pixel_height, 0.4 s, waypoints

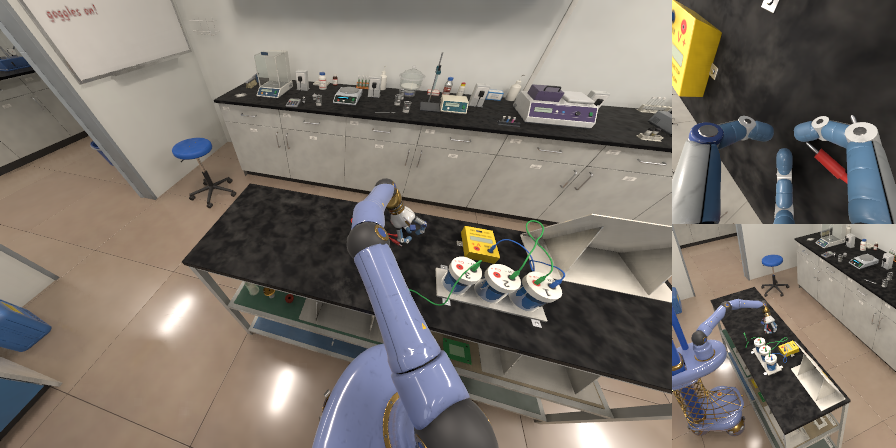R 308 689 580, 55 82 -13, -80 57 19, 26, tips 0 -21 133, 18 10 132, -18 11 132. Base. Head 15 47. Camera 707, 0 73 68, 100 0 0

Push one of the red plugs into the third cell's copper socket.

R408236011500500500501t500499501i500500500m500500500 E500500
